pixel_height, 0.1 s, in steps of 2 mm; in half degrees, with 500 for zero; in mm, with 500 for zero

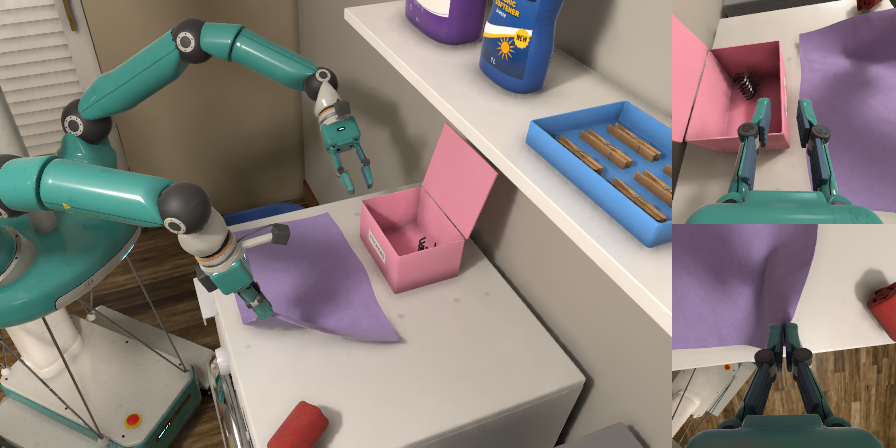R -119 703 614, 37 93 4, 28 -7 -96, 2. L 46 667 907, 33 50 -80, -94 15 -29, 28. Camera 1665, 0 65 76, 100 0 0

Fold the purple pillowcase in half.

R259274498501505503498 L354180500512508489500
